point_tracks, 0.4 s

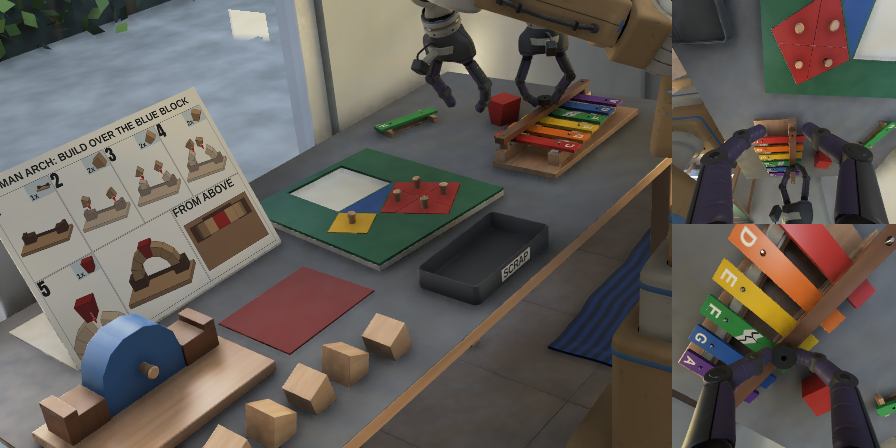R 407 -245 1805, 13 88 46, -99 10 10, 21, tips 0 -19 145, 0 19 146. L 217 -206 1563, 31 72 62, -74 -22 63, 41, tips 0 29 146, 0 -29 146. Base. Camera 749, -13 -88 -46
0: (542.1, 37.6, 1.749)
1: (554.5, 96.3, 1.803)
2: (533.0, 98.6, 1.807)
3: (0.000, -0.019, 0.145)
4: (0.000, 0.019, 0.146)
10: (446.6, 41.3, 1.488)
11: (448.8, 98.5, 1.582)
12: (478.9, 103.6, 1.543)
13: (0.000, 0.029, 0.146)
14: (0.000, -0.029, 0.146)
base: (0.000, 0.000, 0.000)

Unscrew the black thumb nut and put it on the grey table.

0: (541.8, 37.0, 1.750)
1: (547.1, 94.6, 1.813)
2: (540.1, 99.2, 1.796)
3: (0.000, -0.003, 0.139)
4: (0.000, -0.006, 0.135)
10: (446.6, 41.3, 1.488)
11: (448.7, 98.6, 1.582)
12: (479.0, 103.6, 1.543)
13: (0.000, 0.029, 0.145)
